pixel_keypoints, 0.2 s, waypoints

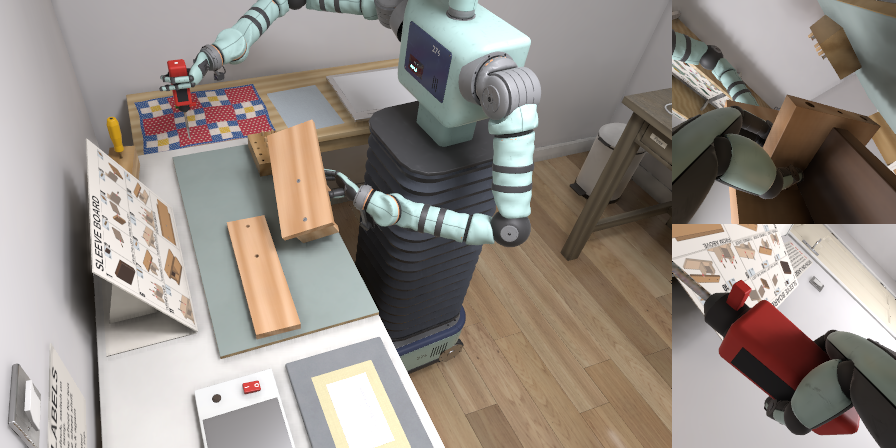R -421 -353 1293, -98 20 -9, 21 68 -70, 15, tips 11 28 101, 17 68 109, 2 43 101. L -57 -93 1336, -98 14 -11, 17 90 -41, 11, tips 13 -32 104, 19 -56 105, 4 -56 105. Base. Camera 1867, 5 -71 -70

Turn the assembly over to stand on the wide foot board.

R378272500330282496329288504t507537478i499477497m502492496 L526437494480451493479439488t506460471i498531483m500518491 B500500500
